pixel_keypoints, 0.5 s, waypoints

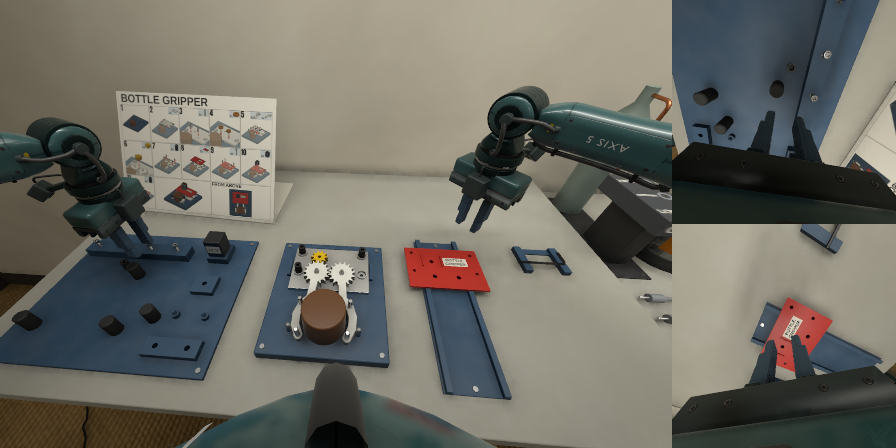R 261 -5 518, 0 74 67, 58 55 -61, 22. L -383 40 513, 0 75 67, 13 -66 74, 26. Base. Head 0 42. Camera 1280, 0 -74 -67

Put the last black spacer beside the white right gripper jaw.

R655414499622486500640503500 L241470543287527535271552538 B500500500 E499500
